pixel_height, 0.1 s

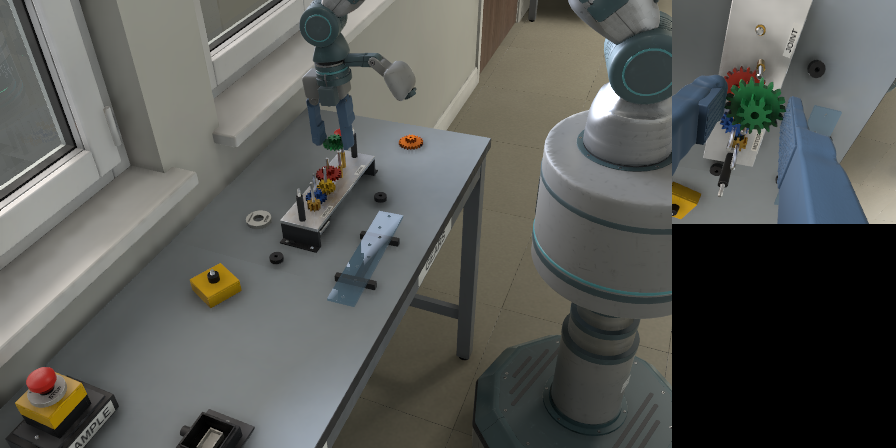R -35 705 1180, 9 99 -5, 91 -10 -39, 47. Base. Camera 858, -5 61 79, 100 8 0

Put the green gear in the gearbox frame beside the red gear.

R348142138501499500494 B500500500
